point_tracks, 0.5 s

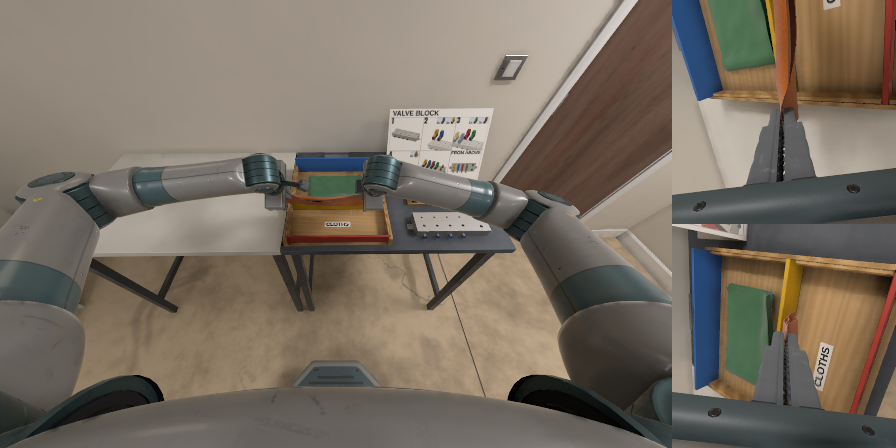R 97 -93 737, 0 4 100, 0 100 -4, 3. L -162 -95 744, 0 5 100, 1 100 -5, 3. Base. Head 0 52. Camera 688, 0 -61 -79
0: (370.3, 187.3, 0.617)
1: (364.5, 191.3, 0.737)
2: (364.5, 198.1, 0.736)
10: (276.9, 186.6, 0.624)
11: (286.1, 197.8, 0.744)
12: (286.1, 191.1, 0.745)
base: (0.000, 0.000, 0.000)
head: (-0.001, 0.907)

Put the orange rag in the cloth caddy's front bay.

0: (369.6, 187.2, 0.617)
1: (364.0, 191.6, 0.737)
2: (364.1, 197.7, 0.736)
10: (276.3, 186.6, 0.625)
11: (285.7, 197.5, 0.744)
12: (285.7, 191.5, 0.745)
base: (0.000, -0.047, 0.000)
head: (0.000, 0.907)
